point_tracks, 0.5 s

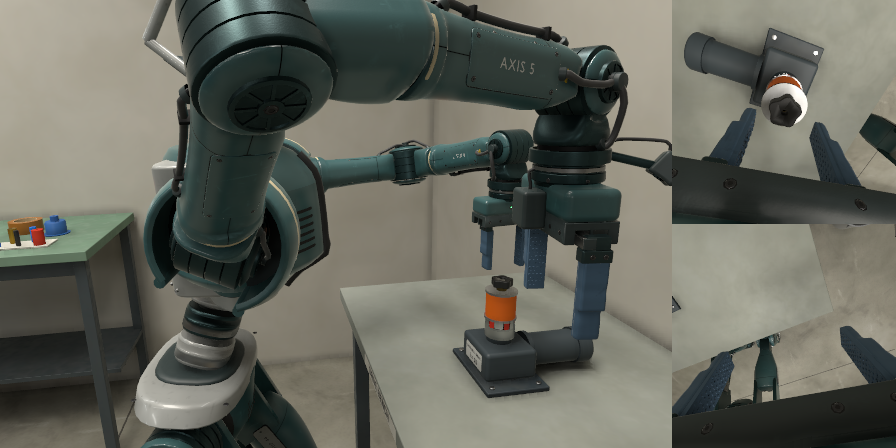R 223 75 485, 3 97 25, -2 25 -97, 110. L 311 68 892, 3 97 25, -97 9 -22, 57. Base. Camera 523, -3 -97 -25
0: (565.8, 179.8, 0.455)
1: (531.7, 275.0, 0.548)
2: (587.2, 326.9, 0.422)
10: (506.0, 196.0, 0.863)
11: (483.6, 261.6, 0.884)
12: (520.5, 257.3, 0.901)
base: (0.000, 0.000, 0.000)

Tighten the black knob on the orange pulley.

0: (565.7, 180.2, 0.456)
1: (531.6, 275.3, 0.548)
2: (587.0, 327.3, 0.422)
10: (505.4, 151.2, 0.868)
11: (483.2, 217.5, 0.889)
12: (519.8, 214.1, 0.907)
